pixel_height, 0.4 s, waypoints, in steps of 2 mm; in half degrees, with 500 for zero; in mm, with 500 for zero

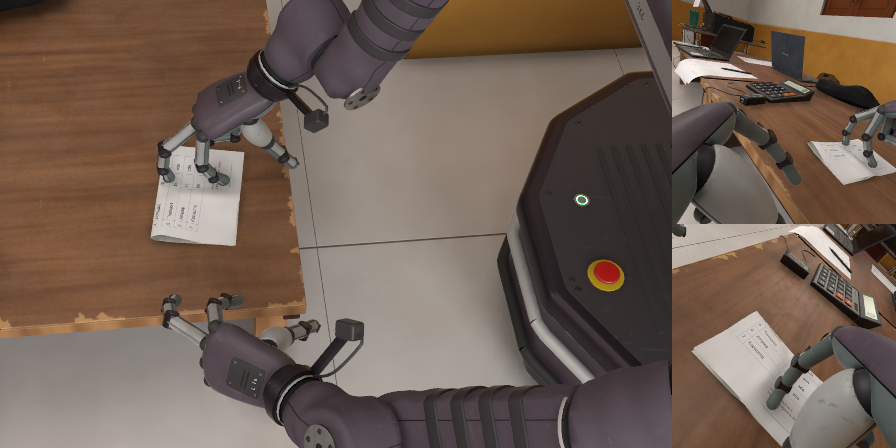R -66 1090 858, 1 100 0, -98 1 -22, 107, tips 16 -36 132, 21 52 141, 4 120 140, -8 24 71, -22 27 64. L -37 1062 638, -3 59 81, 97 21 -11, 109, tips 16 37 131, 21 -53 141, 4 -121 141, -8 -24 71, -21 -27 64. Camera 1400, 5 81 58, 100 -6 0

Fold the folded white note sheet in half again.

R235188152500498499501t500499500i500501500m500501501r500499501l500500500 L254318166526496503501t501500501i500500500m501500500r500500501l500500500
